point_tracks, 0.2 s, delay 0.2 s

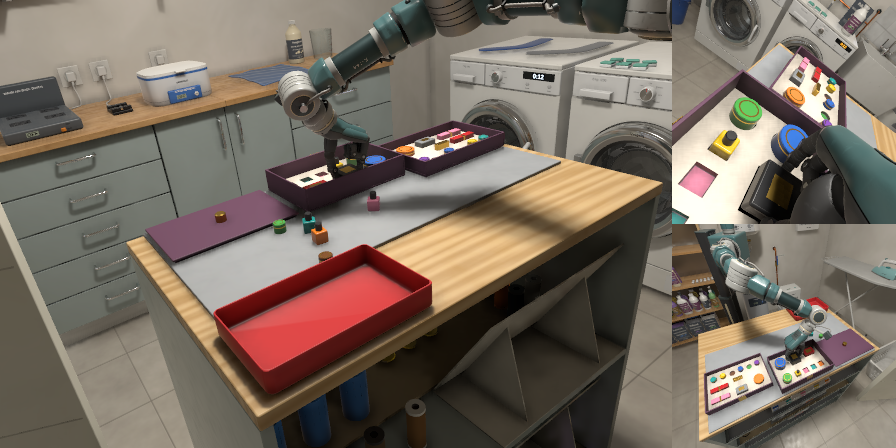R 27 -118 1117, 10 85 51, 81 -37 46, 31, tips 15 15 124, 15 77 125, 6 45 63, -10 42 56, -22 42 51. Base. Camera 449, -10 -89 -45
0: (341.8, 116.0, 1.055)
1: (337.7, 172.8, 1.105)
2: (356.5, 165.2, 1.128)
3: (0.015, 0.015, 0.124)
4: (0.015, 0.077, 0.125)
5: (0.006, 0.045, 0.063)
6: (-0.010, 0.042, 0.056)
7: (-0.022, 0.042, 0.051)
base: (0.000, 0.000, 0.000)

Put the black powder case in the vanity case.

0: (342.0, 116.7, 1.059)
1: (340.4, 172.9, 1.108)
2: (353.7, 167.9, 1.125)
3: (0.015, 0.028, 0.122)
4: (0.016, 0.064, 0.123)
6: (-0.010, 0.042, 0.057)
